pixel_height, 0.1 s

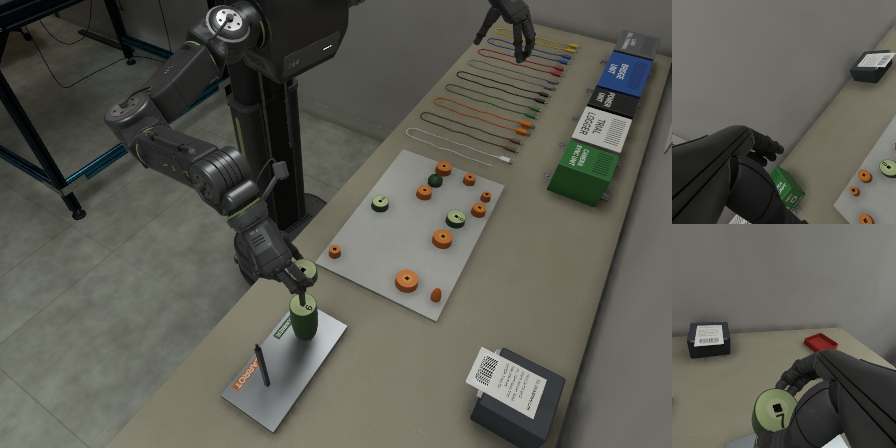R -57 616 447, 46 88 12, 25 0 -97, 41, tips 13 11 104, 20 65 105, 5 65 105, -9 36 47, -18 35 42. L 328 457 882, 0 100 0, -71 0 70, 81, tips 13 10 103, 18 -89 104, 3 -90 105, -11 -90 102, -24 -88 86. Base. Camera 828, 0 75 67, 100 0 0

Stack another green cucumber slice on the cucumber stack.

R298276207499501500486t501514498i499493499m500492498r500500500l500500500 L498048371500500500500 B500500500
